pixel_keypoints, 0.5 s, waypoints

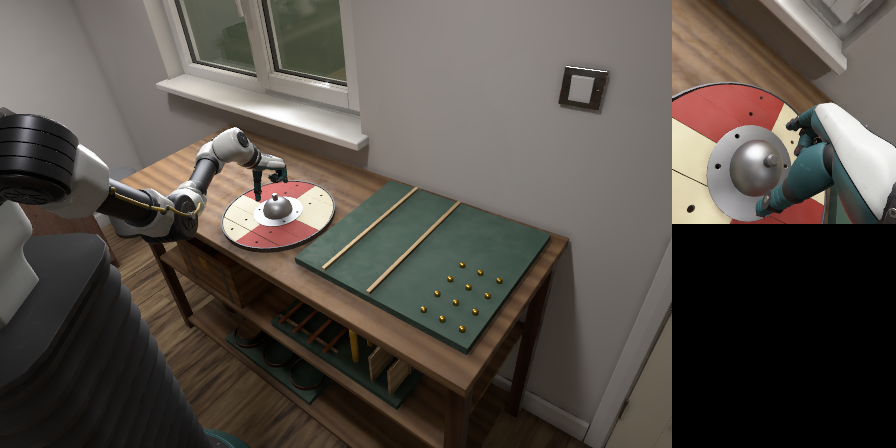R -187 -106 1353, 11 79 61, 64 -52 56, 68, tips 15 -11 123, 15 101 125, 6 44 75, -10 40 66, -21 39 60. Base. Camera 814, -11 -79 -60

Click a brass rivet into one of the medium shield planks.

R445402464446464474460451457t502526483i501477482m500500500r500500500l500500500 B500500500
